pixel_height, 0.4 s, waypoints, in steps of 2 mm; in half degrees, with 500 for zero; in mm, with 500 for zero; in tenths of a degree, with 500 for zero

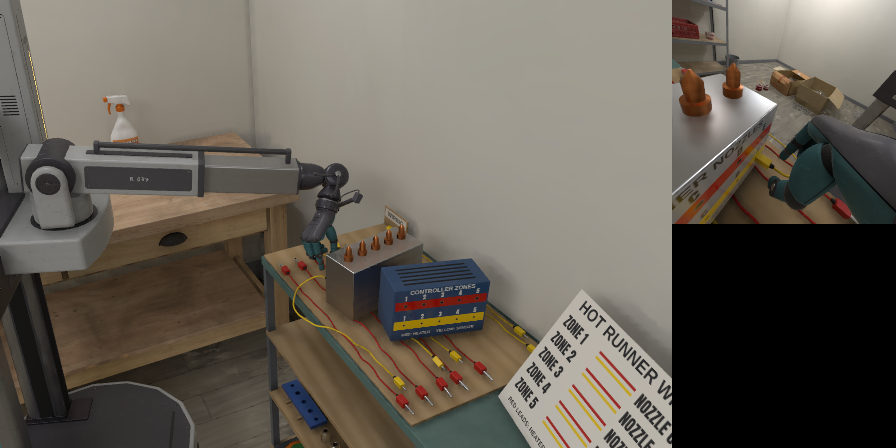R -12 939 1497, 25 94 -23, -69 0 -72, 11, tips 15 27 122, 15 69 123, 7 36 86, -9 31 79, -18 32 70. Base. Camera 1884, 1 48 88, 100 -1 0

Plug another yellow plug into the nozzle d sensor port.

R323251473499445500499t500500500i500500500m500500500r500500499l500500501 B500500500
